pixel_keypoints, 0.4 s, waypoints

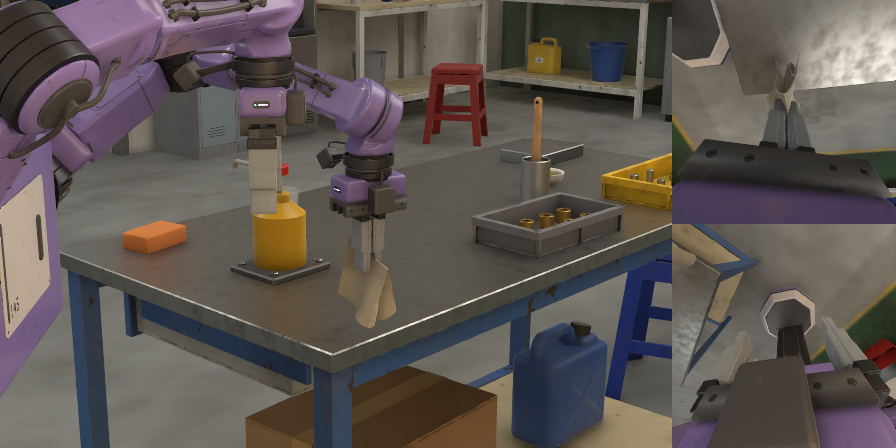R -79 -37 1276, 1 96 27, 0 27 -96, 94. L 44 51 1556, 0 96 28, 88 -13 45, 7. Camera 1398, -1 -96 -27

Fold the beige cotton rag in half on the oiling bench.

R428294500 L555437480566565474543563486
